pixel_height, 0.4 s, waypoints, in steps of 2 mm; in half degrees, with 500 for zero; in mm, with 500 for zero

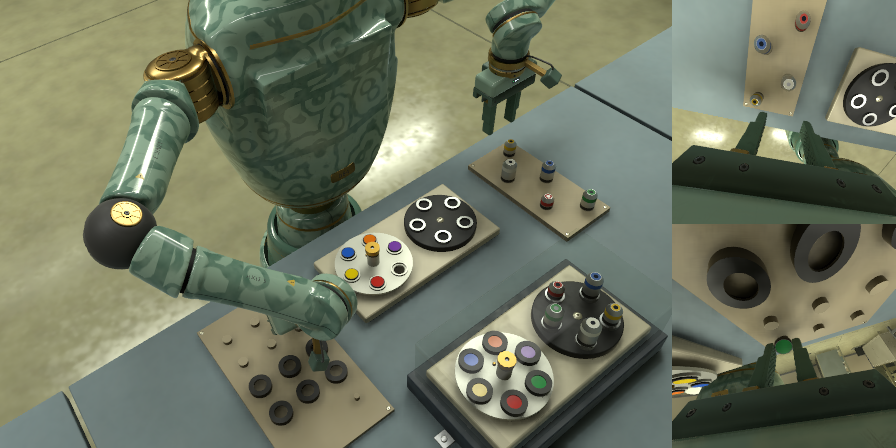R -159 877 609, -40 74 54, -85 -8 -51, 24. L 248 779 944, 0 100 1, -81 0 -59, 47. Camera 1764, -6 74 67, 100 8 0

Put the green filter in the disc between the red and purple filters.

R299293464493510499496 L498120493
